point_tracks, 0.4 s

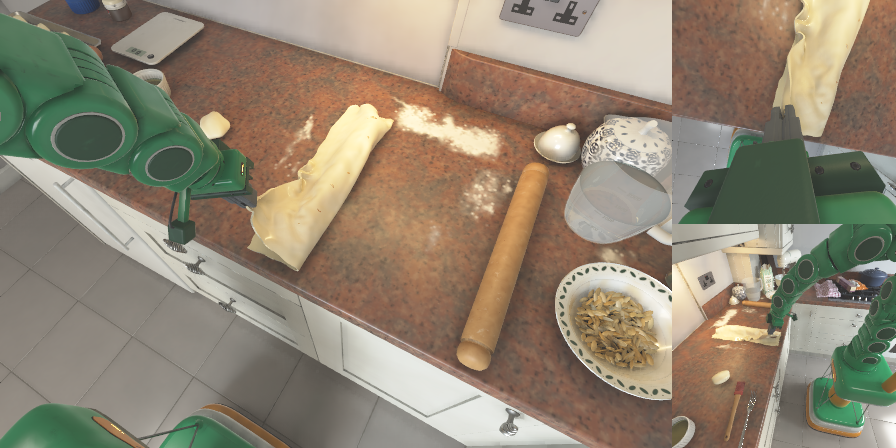R -145 -43 579, 23 24 94, 97 -7 -22, 5. Camera 1481, -3 -53 -84
0: (203.1, 168.2, 0.466)
1: (238.8, 197.3, 0.581)
2: (252.8, 196.0, 0.576)

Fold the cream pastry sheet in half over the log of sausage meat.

0: (198.4, 185.5, 0.481)
1: (236.1, 211.3, 0.597)
2: (250.5, 210.3, 0.590)
